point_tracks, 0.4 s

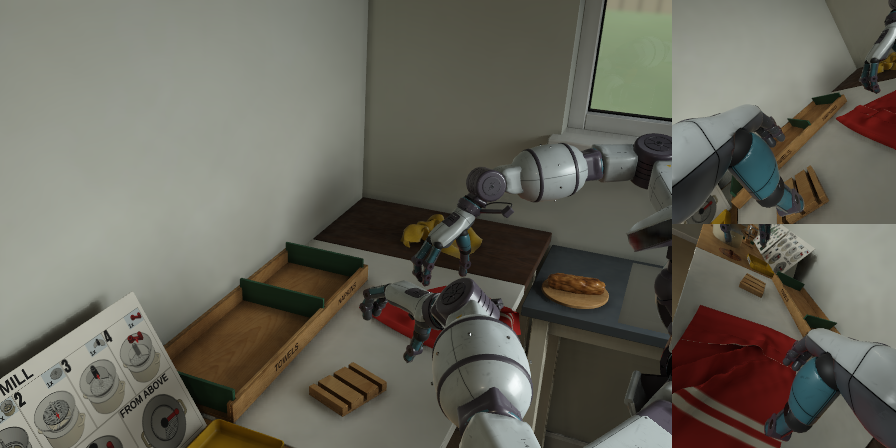R 275 127 1922, -3 92 39, -90 14 -41, 95, tips 21 0 153, 30 116 155, 6 116 154. L 111 213 1492, -29 69 67, 57 68 -46, 95, tips 21 -1 153, 30 -116 155, 6 -116 154. Base. Camera 1803, 1 -91 -41
0: (447.3, 229.8, 1.874)
1: (461.7, 269.1, 1.945)
2: (423.8, 276.8, 1.898)
3: (0.021, 0.000, 0.153)
4: (0.030, 0.116, 0.155)
5: (0.006, 0.116, 0.154)
10: (412.3, 292.8, 1.412)
11: (408.8, 352.9, 1.465)
12: (373.6, 309.6, 1.518)
13: (0.021, -0.001, 0.153)
14: (0.030, -0.116, 0.155)
15: (0.006, -0.116, 0.154)
base: (0.000, 0.000, 0.000)

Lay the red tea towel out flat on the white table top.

0: (438.3, 227.7, 1.885)
1: (453.0, 266.8, 1.956)
2: (414.9, 274.4, 1.908)
4: (0.030, 0.116, 0.154)
10: (412.4, 292.8, 1.412)
11: (408.8, 352.9, 1.465)
12: (373.7, 309.5, 1.518)
13: (0.022, -0.001, 0.153)
14: (0.030, -0.115, 0.155)
15: (0.005, -0.116, 0.154)
base: (-0.021, 0.000, 0.000)
